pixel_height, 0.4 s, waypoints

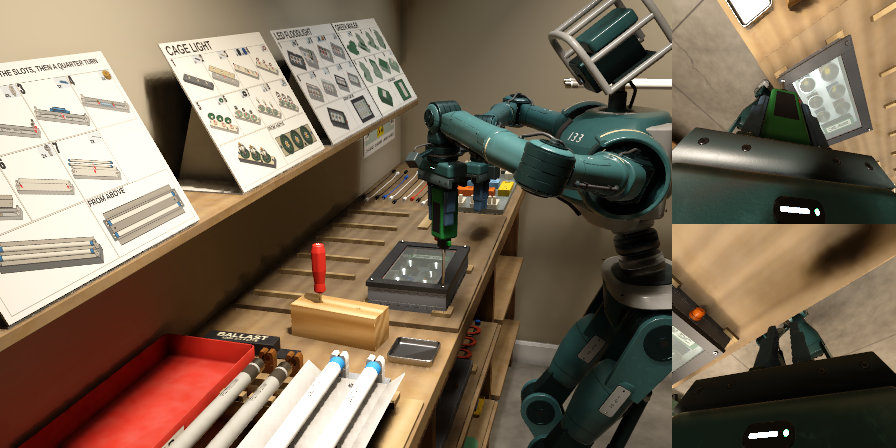R 369 538 1933, -1 100 0, 63 1 78, 17. L 207 443 1510, -1 100 0, -46 0 89, 42. Base. Camera 675, -1 29 96, 100 2 0

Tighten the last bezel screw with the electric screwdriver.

R479204137500500500500 L440215234500494500490
